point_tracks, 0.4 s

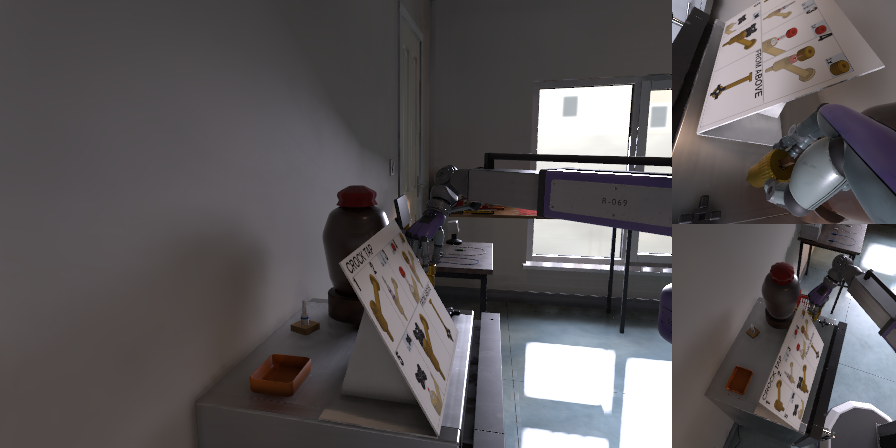R 227 104 1205, 2 98 18, -74 13 -66, 29, tips 14 23 122, 24 67 123, 5 67 123, -8 28 65, -17 31 56. Base. Camera 1324, -2 -99 -16
0: (427.2, 217.2, 1.184)
1: (432.5, 263.1, 1.221)
2: (420.3, 266.9, 1.189)
3: (0.014, 0.023, 0.122)
4: (0.024, 0.067, 0.123)
5: (0.005, 0.067, 0.123)
6: (-0.008, 0.028, 0.065)
7: (-0.017, 0.031, 0.056)
base: (0.000, 0.000, 0.000)

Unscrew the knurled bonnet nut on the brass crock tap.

0: (427.1, 217.0, 1.185)
1: (430.7, 262.5, 1.226)
2: (422.6, 267.2, 1.184)
3: (0.015, 0.022, 0.121)
4: (0.025, 0.068, 0.123)
5: (0.005, 0.068, 0.123)
6: (-0.008, 0.028, 0.066)
7: (-0.016, 0.031, 0.057)
